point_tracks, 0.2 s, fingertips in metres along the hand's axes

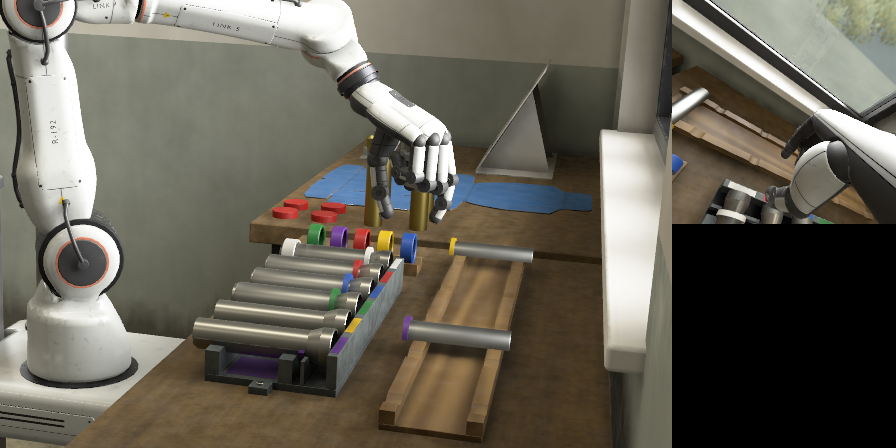R 113 -23 1679, -2 98 21, 94 9 -34, 34, tips 21 28 177, 21 105 178, 9 62 105, -14 57 94, -30 55 84. Camera 495, 5 -97 -23
0: (413.0, 127.7, 1.654)
1: (393.3, 205.9, 1.688)
2: (427.6, 208.9, 1.670)
3 thumb: (0.021, 0.028, 0.177)
4 index: (0.021, 0.105, 0.178)
5 middle: (0.009, 0.062, 0.105)
6 ring: (-0.014, 0.057, 0.094)
7 little: (-0.030, 0.055, 0.084)

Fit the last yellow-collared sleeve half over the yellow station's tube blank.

0: (423.0, 125.9, 1.671)
1: (403.4, 203.8, 1.702)
2: (438.6, 205.6, 1.692)
3 thumb: (0.022, 0.028, 0.177)
6 ring: (-0.014, 0.057, 0.093)
7 little: (-0.030, 0.056, 0.084)
